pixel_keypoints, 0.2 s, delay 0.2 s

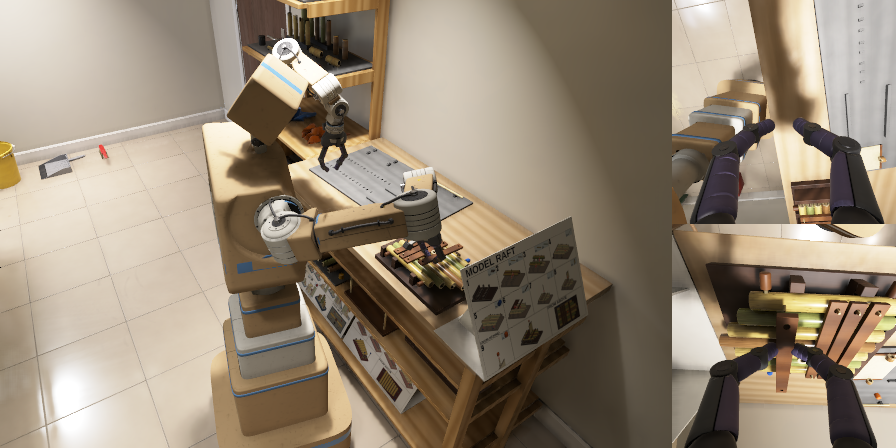R 286 99 1364, 25 66 71, -55 -51 67, 13, tips 0 -14 145, 0 15 146. L -14 -203 1632, -6 76 64, 89 -24 38, 20, tips 0 19 146, 0 -18 146. Base. Camera 1010, 1 -80 -60

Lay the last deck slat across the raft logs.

R590511502596553505591546498t500528484i500458473 L497370500499412499491416501i500501500 B500500500
